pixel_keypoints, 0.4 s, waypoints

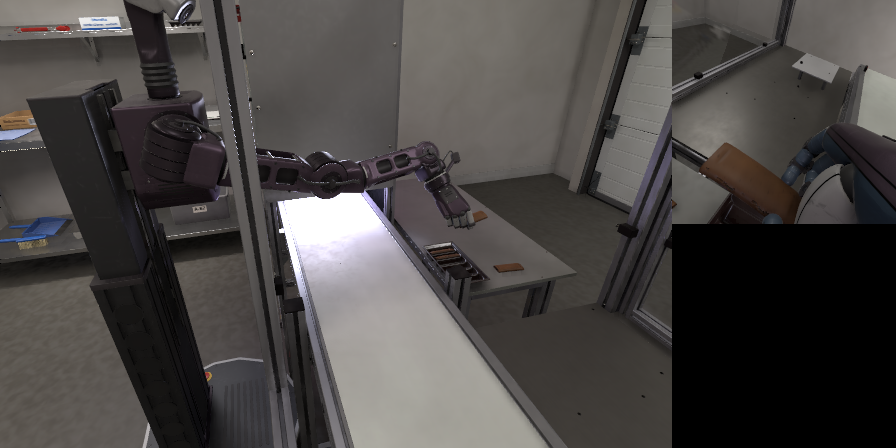R 323 2 948, 40 70 59, 29 52 -81, 17, tips 14 16 90, 15 54 92, 5 37 57, -8 35 51, -18 33 46. Camera 601, -3 -88 -47

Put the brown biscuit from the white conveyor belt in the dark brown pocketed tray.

R614467519621513514627522521t500501499i500497500m500500500r500500499l500500500
